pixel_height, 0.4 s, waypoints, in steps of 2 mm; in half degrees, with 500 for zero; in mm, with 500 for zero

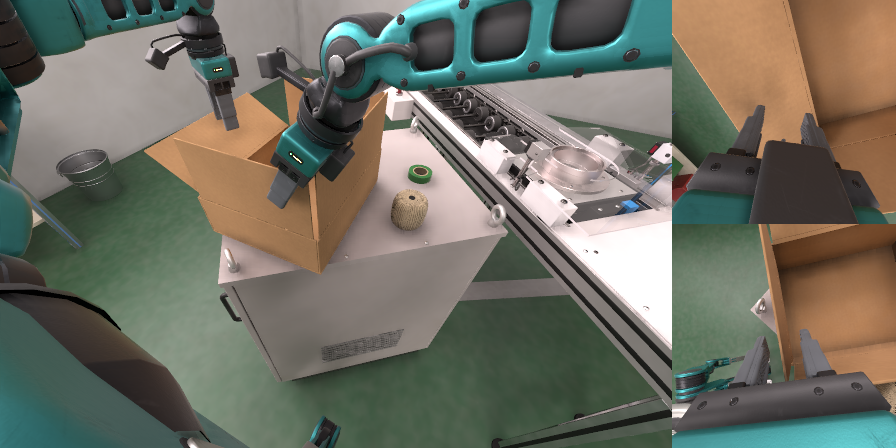R -69 253 316, -45 86 23, 44 0 90, 43. L -238 272 576, 0 100 0, 58 0 -82, 51. Camera 1254, 0 72 69, 100 0 0

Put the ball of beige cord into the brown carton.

R287181504499499499500 L240088526506482498543
